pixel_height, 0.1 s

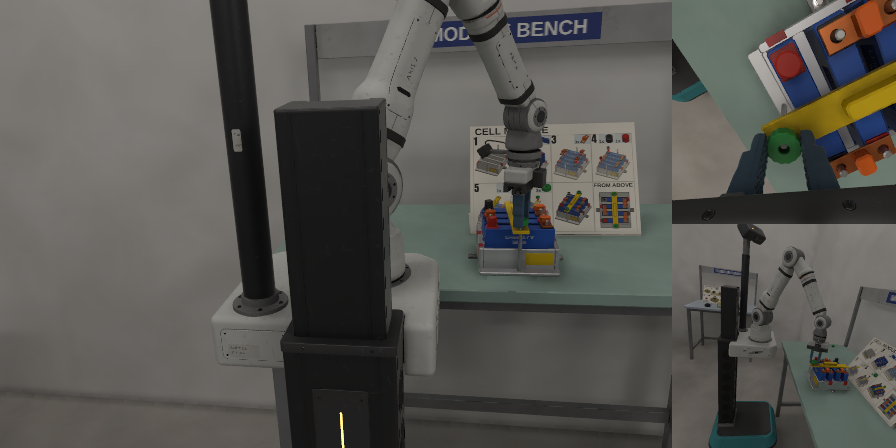R 376 405 1204, 0 100 0, 55 0 83, 28. Base. Camera 532, -2 31 95, 100 6 0

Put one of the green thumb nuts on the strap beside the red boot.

R520219126500556500473 B500500500
